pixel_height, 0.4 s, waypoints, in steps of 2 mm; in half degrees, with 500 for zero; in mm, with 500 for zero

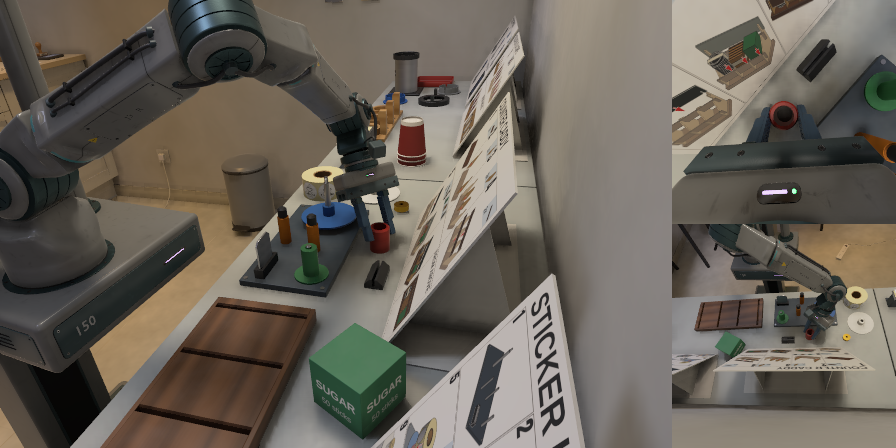R 53 438 760, 21 89 -41, -88 -1 -47, 37. Camera 1235, -3 48 88, 100 6 0

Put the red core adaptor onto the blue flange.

R378214416500500500464
